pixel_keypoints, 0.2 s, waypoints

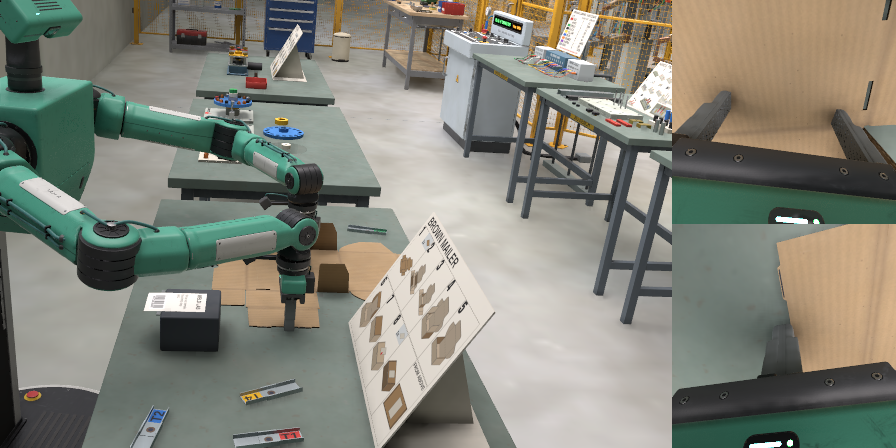R -96 207 1507, -8 94 32, -11 -33 94, 0. L -92 87 1809, -8 93 36, 15 -35 93, 110. Base. Camera 760, 8 -93 -36

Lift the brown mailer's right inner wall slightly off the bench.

R457548500454632499453624503 L464487502466541502456571501 B500500500
